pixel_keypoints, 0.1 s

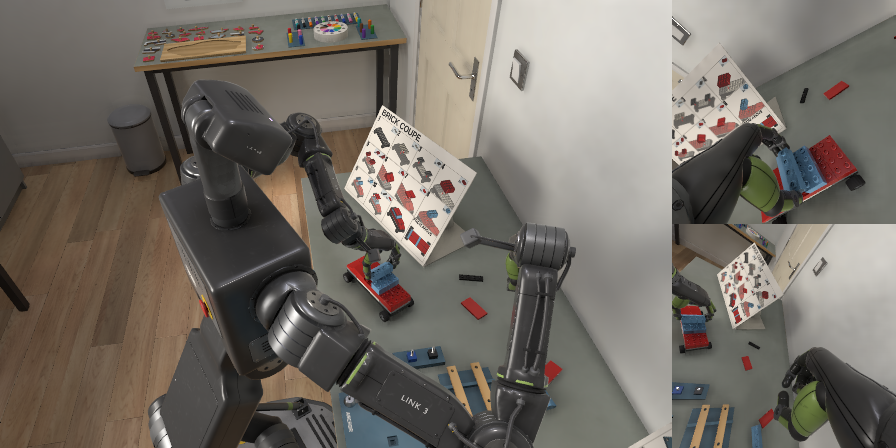R 328 106 949, 5 74 68, 32 -65 69, 0, tips 17 37 106, 18 57 108, 6 43 74, -10 40 66, -22 39 60. L 113 113 1285, 6 74 67, -82 41 -39, 57, tips 14 -9 124, 25 -81 125, 7 -81 125, -10 -43 56, -22 -41 51. Base. Camera 1061, -5 -74 -68

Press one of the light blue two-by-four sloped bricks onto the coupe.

R686514500673591498674576502t500499501i500500500m500500500r500500500l501500500 L543513500533573502553557498t505452486i497525494m499524492r500501500l501501501 B500500500
